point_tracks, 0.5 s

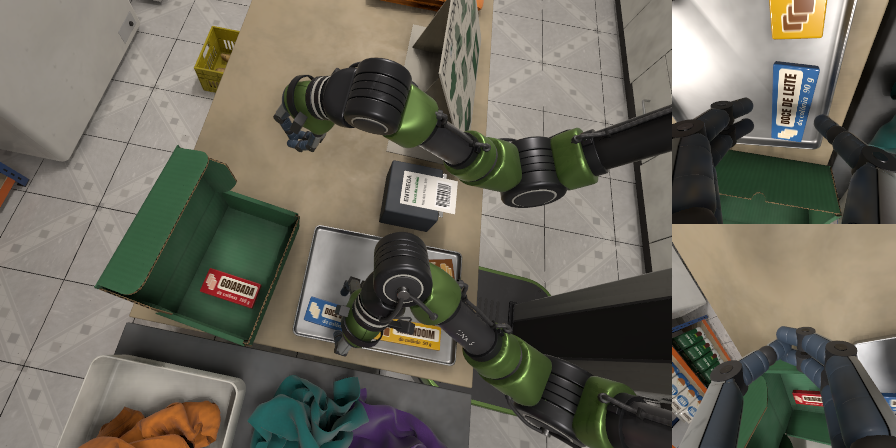R -76 -159 648, -32 18 93, 82 55 17, 0, tips 0 -1 143, 12 2 144, -12 1 145. L 17 167 655, -21 20 96, -30 92 -26, 61, tips 0 39 145, 12 -39 147, -12 -38 147. Base. Camera 727, 5 -34 -94
0: (310.3, 103.9, 0.536)
1: (289.2, 133.1, 0.646)
2: (298.3, 139.5, 0.650)
3: (0.000, -0.001, 0.143)
4: (0.012, 0.002, 0.144)
5: (-0.012, 0.001, 0.145)
10: (362.6, 316.8, 0.540)
11: (337.6, 334.9, 0.645)
12: (350.3, 292.1, 0.666)
13: (0.000, 0.039, 0.145)
14: (0.012, -0.039, 0.147)
15: (-0.012, -0.038, 0.147)
base: (0.000, 0.000, 0.000)

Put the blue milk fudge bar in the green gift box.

0: (310.6, 103.8, 0.536)
1: (289.4, 133.0, 0.646)
2: (298.5, 139.4, 0.649)
3: (0.000, 0.018, 0.131)
4: (0.012, -0.011, 0.138)
5: (-0.012, -0.014, 0.137)
10: (360.3, 311.8, 0.559)
11: (338.2, 334.1, 0.661)
12: (350.4, 292.1, 0.685)
13: (0.000, 0.040, 0.145)
15: (-0.012, -0.039, 0.147)
